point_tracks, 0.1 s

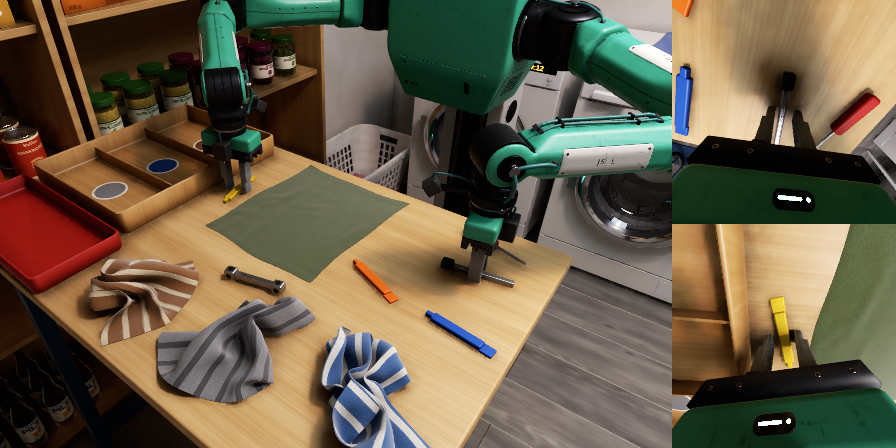R -206 -83 1041, 1 81 58, 93 21 -31, 30. L 233 73 818, 1 81 58, 47 -52 72, 26. Base. Camera 551, -1 -81 -58
0: (229.1, 130.7, 0.972)
1: (226.5, 181.3, 1.049)
2: (247.2, 185.8, 1.034)
10: (489.0, 206.6, 0.749)
11: (480.4, 259.4, 0.835)
12: (473.0, 275.7, 0.802)
base: (0.000, 0.000, 0.000)

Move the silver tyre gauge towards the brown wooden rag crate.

0: (228.9, 131.0, 0.972)
1: (227.1, 181.7, 1.049)
2: (246.4, 186.0, 1.034)
10: (488.9, 206.6, 0.749)
11: (480.0, 259.9, 0.834)
12: (473.1, 275.1, 0.803)
